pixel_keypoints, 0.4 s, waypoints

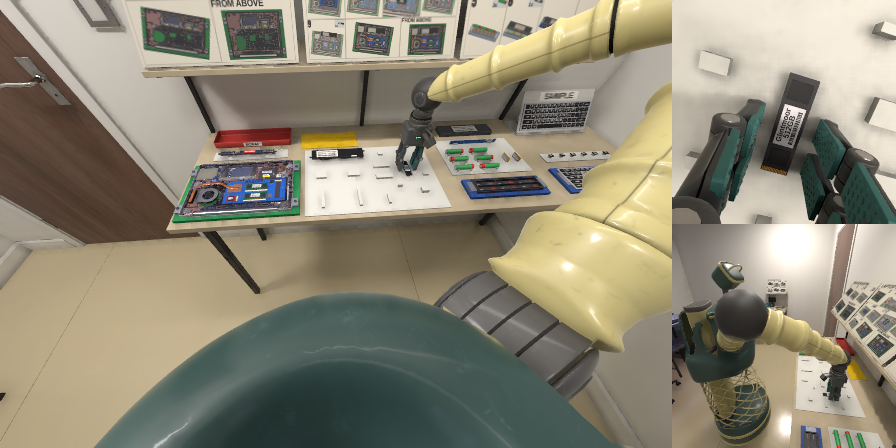R 253 -219 801, 0 59 81, -100 7 -4, 41. Base. Head -27 54. Camera 541, 0 -59 -81

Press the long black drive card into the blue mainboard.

R579361499573407498565408500 B500500500
